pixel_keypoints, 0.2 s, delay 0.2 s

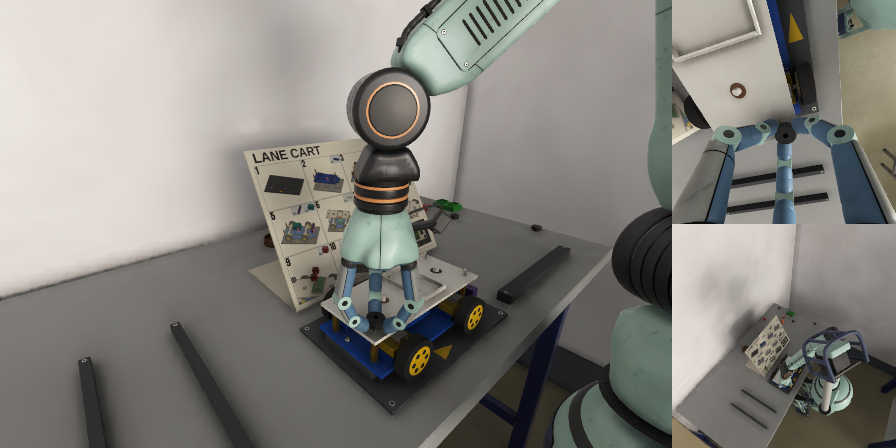R 50 118 422, 1 93 37, -9 37 -93, 19, tips 0 -16 146, 16 9 146, -15 9 146. Base. Camera 360, 0 -93 -37

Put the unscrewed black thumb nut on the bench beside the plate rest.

R541507499530631474544642525t500512494i484490491m516490491
